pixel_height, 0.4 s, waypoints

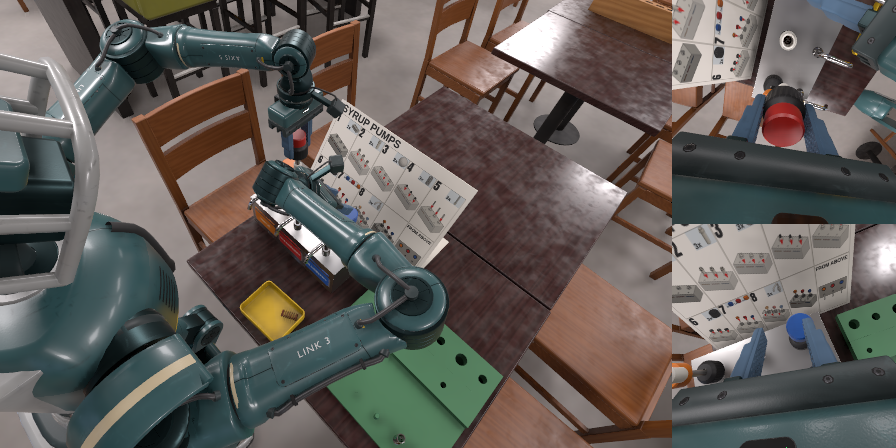R 53 606 479, 58 71 41, 58 0 -82, 44. L -43 547 579, 1 100 0, -62 0 -78, 44. Base. Camera 850, 6 82 57, 100 -7 0

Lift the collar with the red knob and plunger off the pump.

R320185221500500500500 L262127304500500501490 B500500500
